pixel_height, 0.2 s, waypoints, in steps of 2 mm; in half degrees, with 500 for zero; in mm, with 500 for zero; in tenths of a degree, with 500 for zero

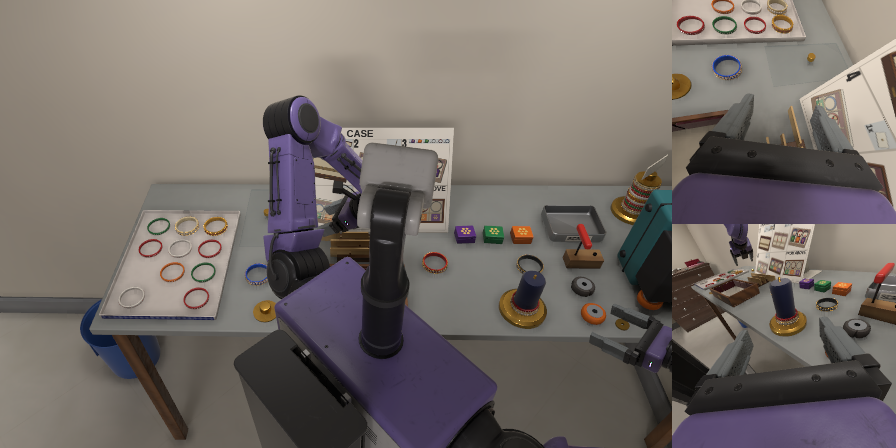R 576 981 641, -69 21 69, 71 0 71, 94. L -55 974 973, -73 62 29, 36 0 93, 81. Base. Camera 1858, -2 71 70, 100 2 0

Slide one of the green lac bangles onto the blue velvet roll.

R606324438 L298219440500478501500 B500500500
